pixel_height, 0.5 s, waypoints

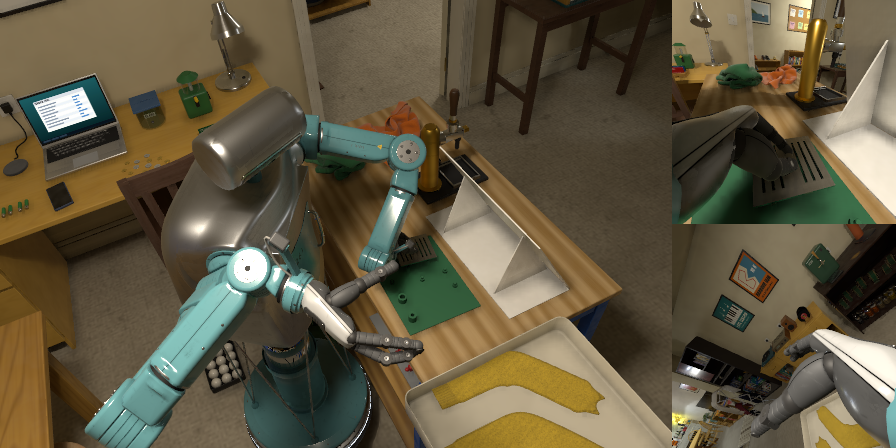R 21 620 407, 98 -1 19, 19 29 -94, 96, tips 15 -12 123, 21 106 124, 4 106 125. L 88 1170 969, 67 71 22, 31 0 -95, 1, tips 13 -35 124, 16 -57 126, 6 -44 67. Base. Camera 1223, -8 73 68, 99 11 0

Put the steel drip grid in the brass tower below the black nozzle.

R401306602500500500500 L412241072500500500499t504486496i503514494m500500497 B500500500
